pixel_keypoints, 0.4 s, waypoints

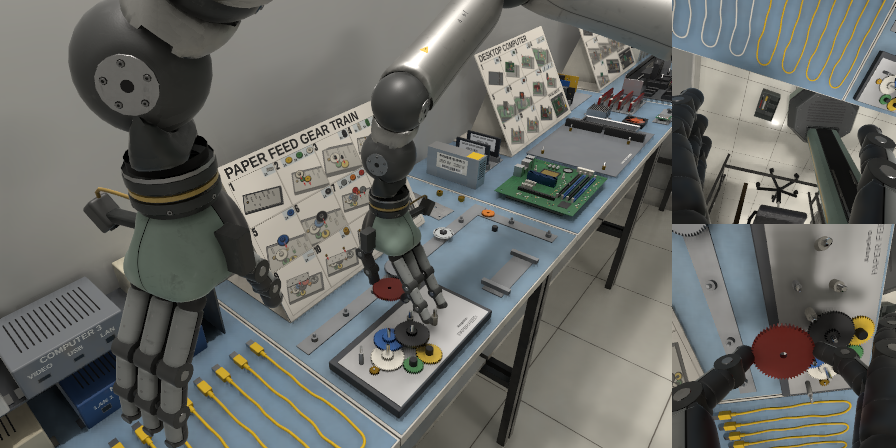R 89 101 798, 7 85 53, 69 34 -63, 49, tips 0 -35 145, 23 85 142, 0 32 146, -23 92 138. L -99 104 410, 5 83 55, 49 -50 71, 126, tips 0 76 145, 23 -74 147, 0 -74 147, -23 -74 147. Base. Camera 1426, -5 -83 -55

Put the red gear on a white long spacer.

R563505491548591481579604504t500506499i500505496m500492499r500500500 L351506501434604500317782500 B500500500
